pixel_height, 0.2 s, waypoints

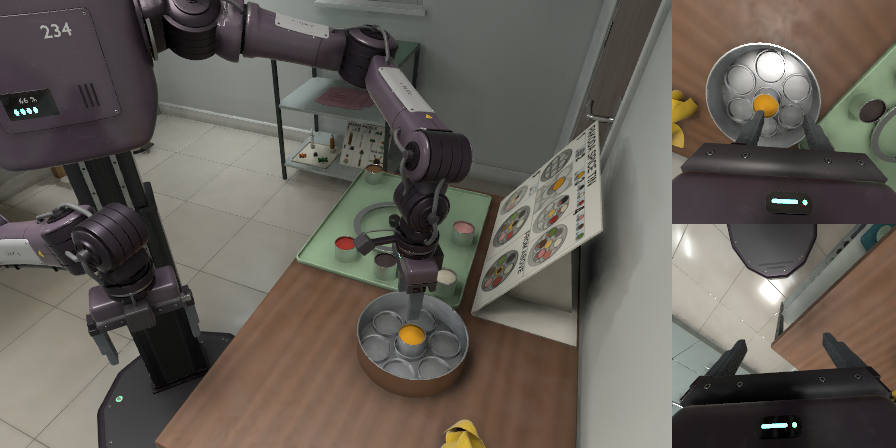R -284 557 429, 0 100 0, 91 0 42, 110. L 121 589 540, 0 100 0, -12 0 99, 56. Base. Camera 689, -1 61 79, 100 1 0

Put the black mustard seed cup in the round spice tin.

R154339132500500500500 L400276106500503500510 B500500500
